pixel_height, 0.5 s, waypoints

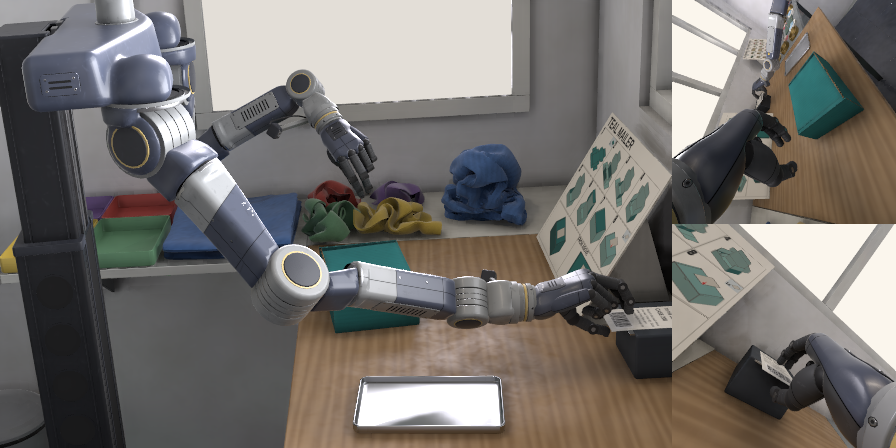R 392 731 1491, 77 64 0, 64 -77 0, 35, tips 15 22 124, 24 72 126, 6 72 125, -10 40 66, -21 39 59. L 8 650 1971, 40 92 -3, -27 15 95, 31, tips 15 -24 124, 23 -70 125, 6 -70 125, -10 -40 66, -21 -39 60. Base. Camera 810, -2 34 94, 100 6 0

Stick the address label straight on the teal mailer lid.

R612316079500500500482t500508500i500488500m500490500r500500499l500500500 L359187160500500500501t500500500i500499500m500500499l500500500 B500500500
